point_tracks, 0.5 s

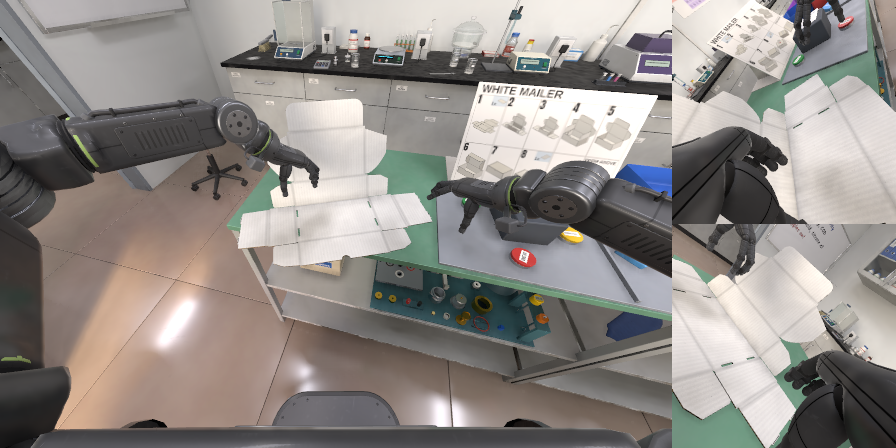R 249 -27 503, -12 50 86, -51 -77 38, 81, tips 13 -11 103, 18 89 104, 4 90 105, -11 90 102, -24 88 86. L -89 -88 542, 0 67 74, -87 36 -33, 63, tips 13 -4 106, 17 -78 106, 4 -81 105, -10 -81 102, -24 -83 89. Base. Head 0 48. Camera 1272, 0 -67 -75
0: (482.6, 174.2, 0.400)
1: (462.0, 228.5, 0.484)
2: (430.8, 194.7, 0.522)
3: (0.013, -0.011, 0.103)
4: (0.018, 0.089, 0.104)
5: (0.004, 0.090, 0.105)
6: (-0.011, 0.090, 0.102)
7: (-0.024, 0.088, 0.086)
10: (291.1, 139.6, 0.452)
11: (281.9, 191.9, 0.528)
12: (313.9, 181.4, 0.555)
13: (0.013, -0.004, 0.106)
14: (0.017, -0.078, 0.106)
15: (0.004, -0.081, 0.105)
16: (-0.010, -0.081, 0.102)
17: (-0.024, -0.083, 0.089)
base: (0.000, 0.000, 0.000)
head: (-0.001, 0.839)

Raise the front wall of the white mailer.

0: (425.6, 188.6, 0.415)
1: (408.8, 233.0, 0.512)
2: (385.2, 197.1, 0.536)
3: (0.013, -0.011, 0.104)
5: (0.003, 0.090, 0.106)
7: (-0.024, 0.088, 0.085)
10: (307.3, 172.9, 0.537)
11: (297.0, 212.6, 0.616)
12: (325.0, 204.8, 0.637)
13: (0.013, 0.000, 0.105)
14: (0.018, -0.078, 0.105)
15: (0.003, -0.079, 0.105)
16: (-0.010, -0.080, 0.102)
17: (-0.024, -0.080, 0.090)
head: (-0.003, 0.839)
